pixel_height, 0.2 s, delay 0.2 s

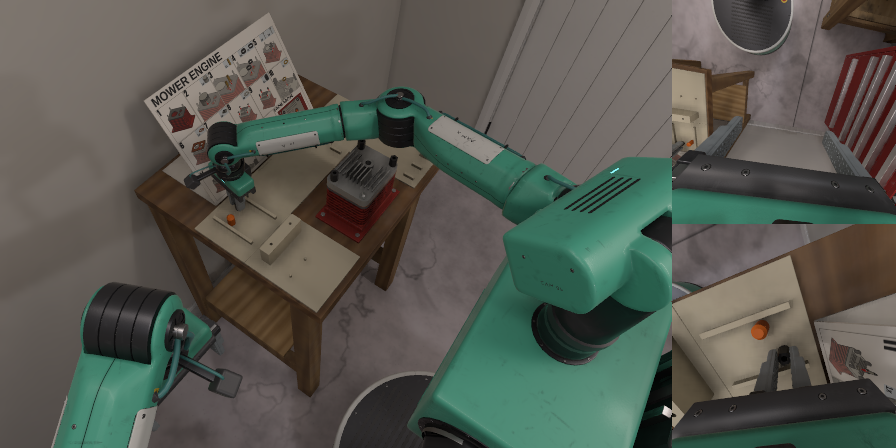R -204 946 685, 0 100 -1, -71 0 70, 16. L -174 642 169, 0 100 0, -58 0 -82, 110. Base. Camera 971, 4 83 55, 100 -4 0

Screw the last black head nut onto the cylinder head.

R236199034500499500484 L183382329500500500500 B500500500
